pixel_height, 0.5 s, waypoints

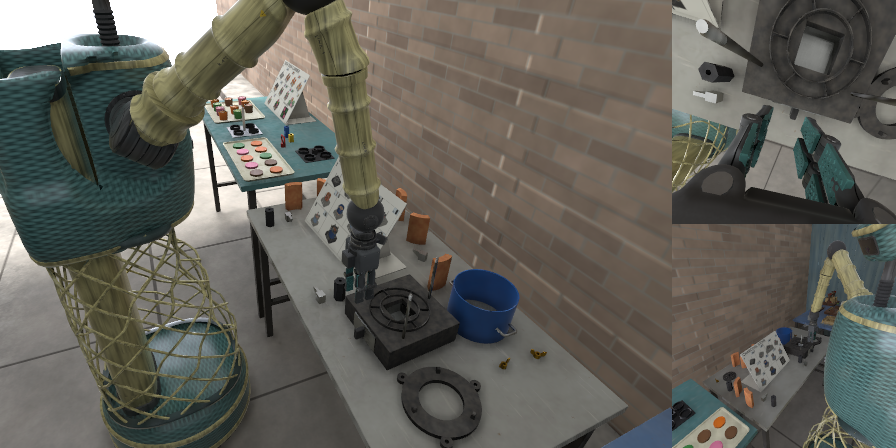R 85 719 813, 0 100 0, 47 0 -89, 40. Base. Camera 892, 2 54 84, 100 -3 0

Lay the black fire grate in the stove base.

R364236267499501501500 B500500500
